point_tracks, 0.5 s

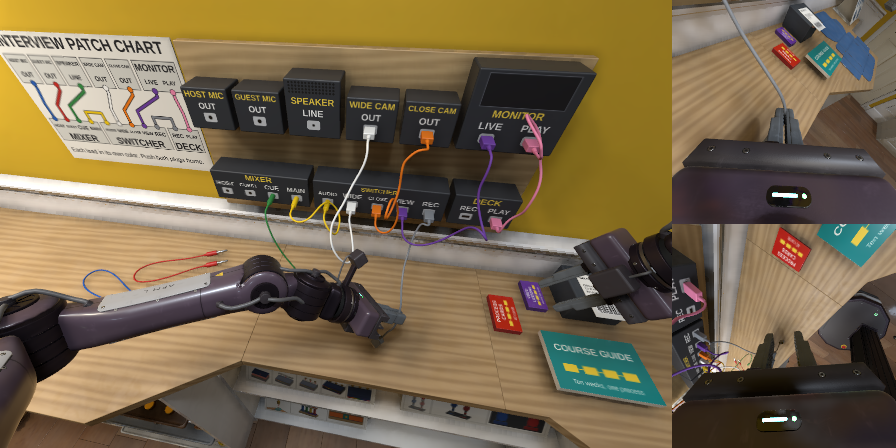R 350 110 461, -32 46 83, 36 87 -34, 29. L 121 184 576, 82 32 47, 37 34 -87, 3. Base. Head -2 44. Camera 659, 0 -72 -70
0: (647.0, 267.3, 0.361)
1: (546.1, 278.2, 0.469)
2: (565.1, 307.3, 0.452)
10: (347.7, 304.1, 0.520)
11: (399.2, 319.0, 0.566)
12: (393.0, 312.0, 0.586)
base: (0.000, 0.000, 0.000)
head: (-0.042, 0.768)

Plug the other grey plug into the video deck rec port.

0: (613.0, 290.3, 0.388)
1: (521.6, 294.7, 0.494)
2: (536.9, 328.1, 0.470)
10: (347.2, 302.7, 0.504)
11: (399.8, 317.7, 0.552)
12: (394.1, 311.4, 0.569)
